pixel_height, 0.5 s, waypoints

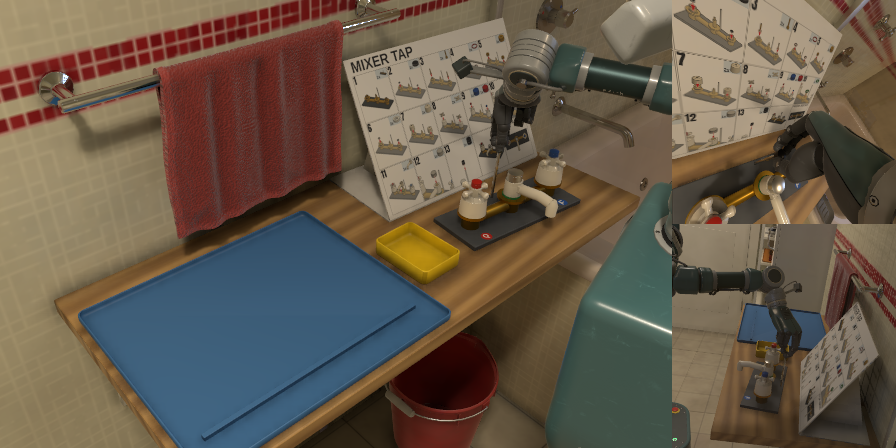R 305 565 1074, 0 100 0, 18 0 98, 7, tips 15 34 124, 24 55 126, 6 57 125, -10 43 56, -22 42 51. Base. Camera 698, 0 57 82, 100 -1 0

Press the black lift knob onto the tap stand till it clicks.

R499142130500500500493t501511497i498494498m500495498r500500500l501499501 B500500500
